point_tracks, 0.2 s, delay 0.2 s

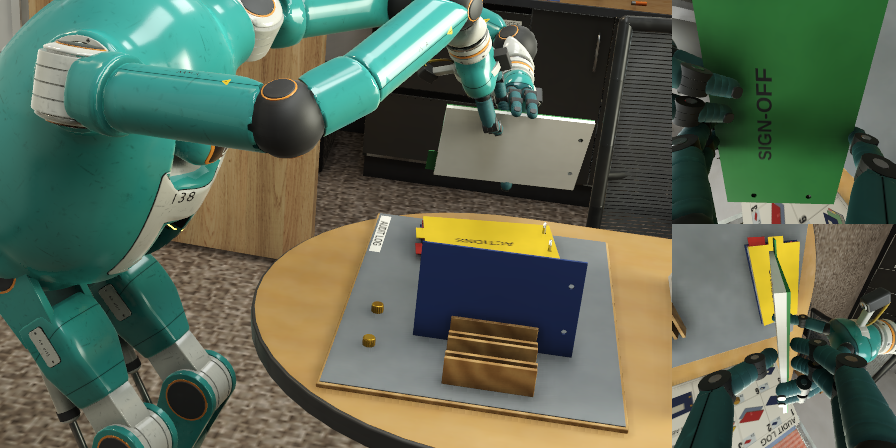R 234 -153 1637, 34 58 74, 6 -80 59, 13, tips 0 -15 145, 12 15 146, -12 15 146. L 269 -116 1678, -10 74 -66, -6 66 75, 126, tips 0 77 144, 12 -76 145, -12 -75 145. Base. Camera 1521, 6 -91 -40
0: (475.1, 62.0, 1.548)
1: (495.4, 126.6, 1.627)
2: (495.0, 109.6, 1.647)
3: (0.000, -0.015, 0.145)
4: (0.012, 0.015, 0.146)
5: (-0.012, 0.015, 0.146)
10: (514.1, 92.6, 1.758)
11: (505.8, 179.5, 1.733)
12: (523.2, 110.1, 1.624)
13: (0.000, 0.077, 0.144)
14: (0.012, -0.076, 0.145)
15: (-0.012, -0.075, 0.145)
base: (0.000, 0.000, 0.000)

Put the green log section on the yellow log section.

0: (456.8, 37.2, 1.511)
1: (478.9, 108.0, 1.586)
2: (478.7, 84.4, 1.614)
3: (0.000, -0.022, 0.146)
4: (0.012, 0.021, 0.146)
5: (-0.012, 0.021, 0.146)
10: (514.3, 91.9, 1.758)
11: (506.5, 177.8, 1.734)
12: (522.8, 112.4, 1.627)
13: (0.000, 0.038, 0.151)
14: (0.012, -0.043, 0.153)
15: (-0.012, -0.045, 0.152)
